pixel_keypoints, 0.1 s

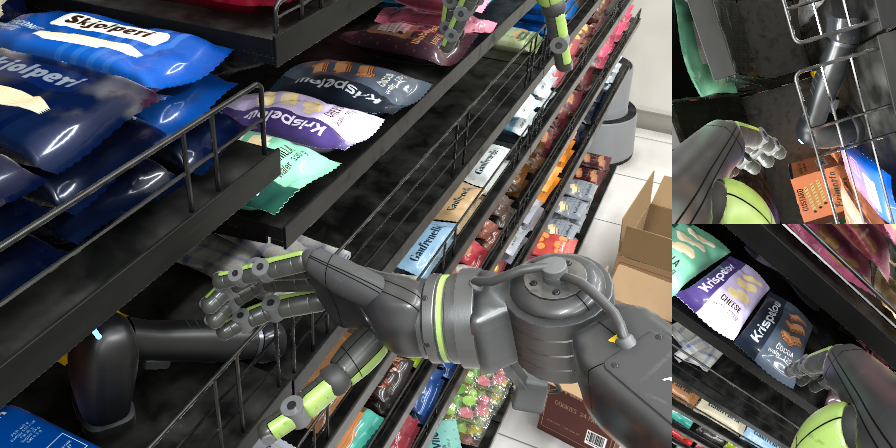R 168 -174 751, 0 83 55, -88 -26 39, 96, tips 15 -12 123, 21 106 124, 4 106 125, -13 107 122, -28 104 102. L -62 107 548, -86 51 -7, 41 59 -70, 88, tips 15 5 124, 21 -98 125, 4 -98 125, -12 -99 122, -28 -99 105. Camera 1581, 0 -83 -55

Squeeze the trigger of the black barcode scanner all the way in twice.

R683098500 L566581478463816483403645486t500500499i500499500m500501501r500500500l500500500
